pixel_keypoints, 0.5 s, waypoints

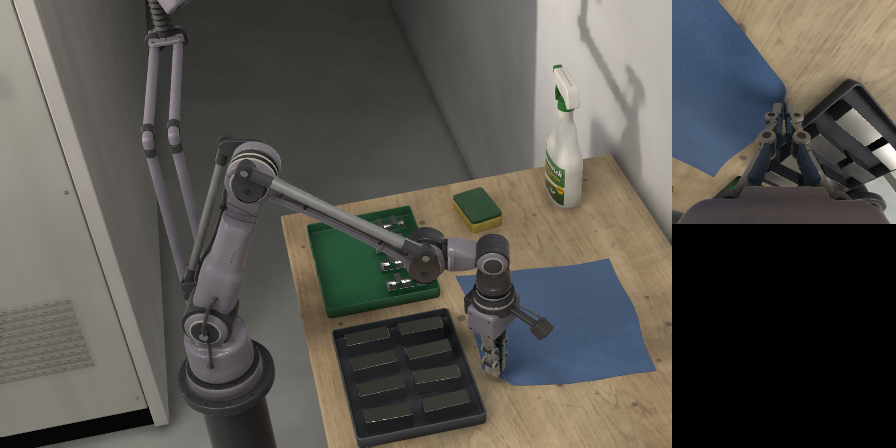R 260 228 1696, 11 77 63, -65 53 -54, 2. Camera 1312, -10 -77 -63

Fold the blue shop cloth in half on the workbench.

R663600496669672497659687496
